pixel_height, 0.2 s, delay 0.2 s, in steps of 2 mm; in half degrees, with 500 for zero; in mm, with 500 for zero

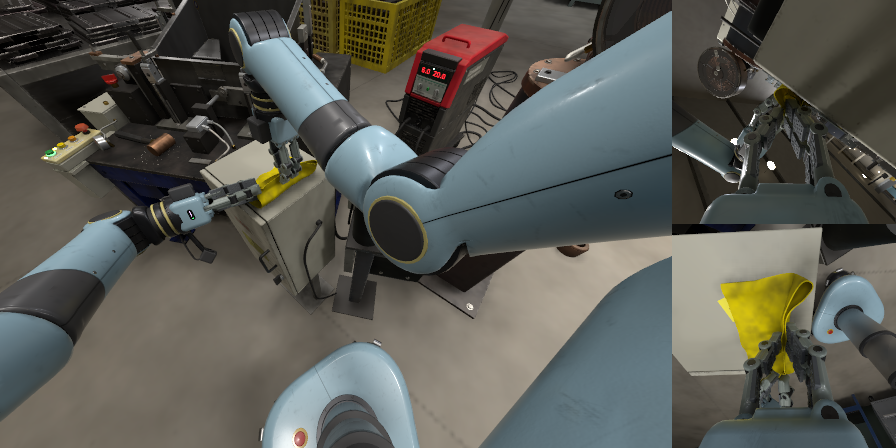R -109 340 372, -3 100 -4, 75 -1 -67, 3. L -166 336 324, 83 11 56, -52 54 66, 2. Camera 1194, 0 82 58, 100 0 0

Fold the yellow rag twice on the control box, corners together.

R282172427501500499498 L251186429478493484498
